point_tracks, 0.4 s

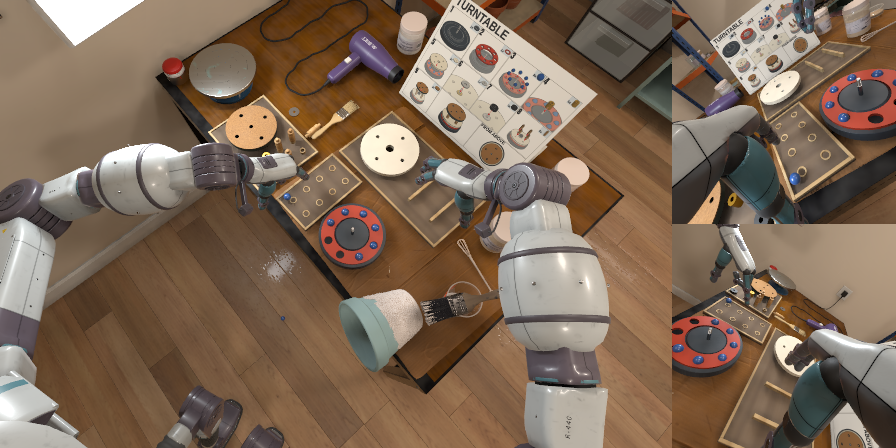R 249 -57 859, 2 34 94, -61 -75 28, 119, tips 21 -14 151, 30 130 153, 6 130 154. L -134 -89 965, 1 34 94, -80 57 -19, 80, tips 21 11 153, 21 -126 154, 8 -54 93. Base. Camera 1695, -1 -34 -94
0: (457.5, 174.8, 0.746)
1: (463.4, 220.9, 0.840)
2: (422.2, 177.2, 0.878)
3: (0.021, -0.014, 0.151)
4: (0.030, 0.130, 0.153)
5: (0.006, 0.130, 0.154)
10: (275.9, 166.8, 0.852)
11: (267.4, 199.7, 0.955)
12: (299.2, 178.4, 0.974)
13: (0.021, 0.011, 0.153)
14: (0.021, -0.126, 0.154)
15: (0.008, -0.054, 0.093)
base: (0.000, 0.000, 0.000)

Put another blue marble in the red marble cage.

3: (0.022, -0.014, 0.152)
4: (0.030, 0.130, 0.154)
10: (276.2, 167.6, 0.855)
11: (269.8, 198.9, 0.960)
12: (297.3, 180.5, 0.977)
13: (0.021, 0.000, 0.153)
14: (0.021, -0.117, 0.155)
15: (0.009, -0.054, 0.093)
